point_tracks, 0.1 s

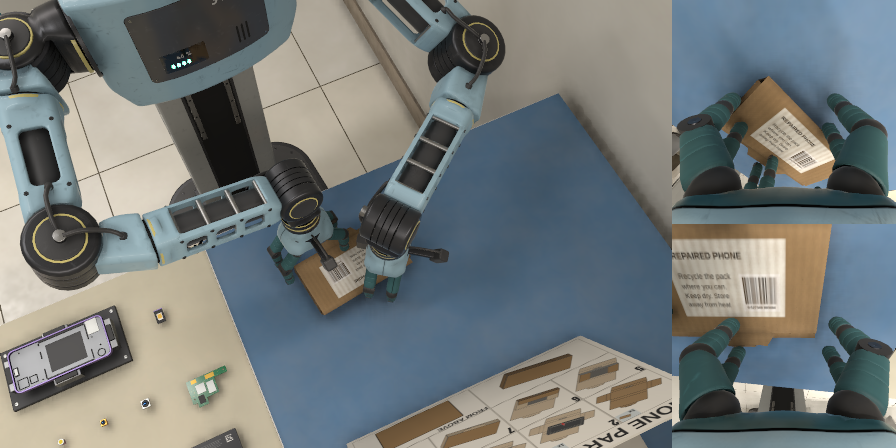R -42 50 1110, 8 44 89, -85 50 -17, 92, tips 18 -54 131, 19 54 131, -19 54 131, -19 -55 131. L 86 68 1102, 5 31 95, -22 93 -29, 90, tips 19 53 131, 19 -53 131, -19 -51 132, -19 54 131. Base. Camera 1868, -3 -41 -91
0: (301.4, 221.1, 1.003)
1: (338.4, 235.9, 1.120)
2: (282.3, 269.5, 1.101)
3: (0.018, -0.054, 0.131)
4: (0.019, 0.054, 0.131)
5: (-0.019, 0.054, 0.131)
6: (-0.019, -0.055, 0.131)
10: (387.6, 243.6, 0.988)
11: (379.1, 294.4, 1.086)
12: (392.1, 232.9, 1.118)
13: (0.019, 0.053, 0.131)
14: (0.019, -0.053, 0.131)
15: (-0.019, -0.051, 0.132)
16: (-0.019, 0.054, 0.131)
base: (0.000, 0.000, 0.000)

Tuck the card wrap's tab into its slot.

0: (297.0, 215.1, 1.021)
1: (338.6, 238.3, 1.130)
2: (282.5, 271.4, 1.109)
6: (-0.019, -0.054, 0.132)
10: (387.5, 244.0, 0.996)
11: (379.3, 296.6, 1.091)
12: (392.0, 236.2, 1.127)
15: (-0.019, -0.028, 0.133)
16: (-0.019, 0.052, 0.132)
